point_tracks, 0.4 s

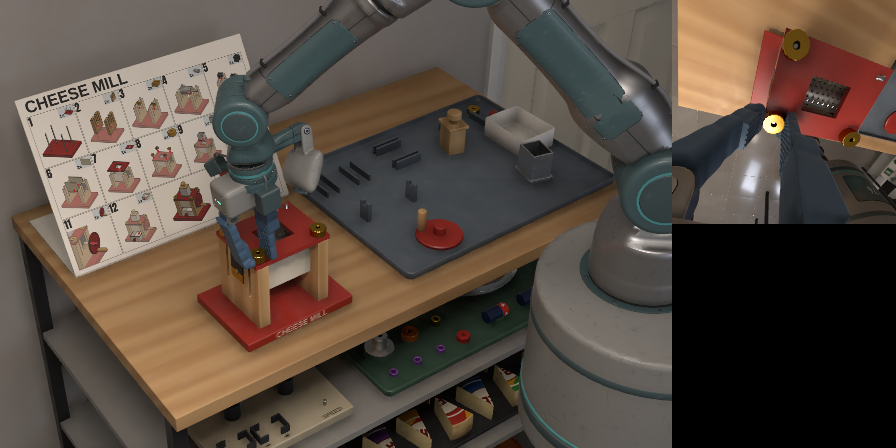R -106 38 1661, 8 76 64, 80 -44 42, 25. Base. Camera 1165, 1 -81 -59
0: (253.2, 185.2, 1.584)
1: (251.3, 255.5, 1.652)
2: (276.2, 242.1, 1.670)
base: (0.000, 0.000, 0.000)

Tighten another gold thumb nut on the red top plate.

0: (253.5, 185.2, 1.583)
1: (258.1, 252.6, 1.654)
2: (271.8, 250.4, 1.655)
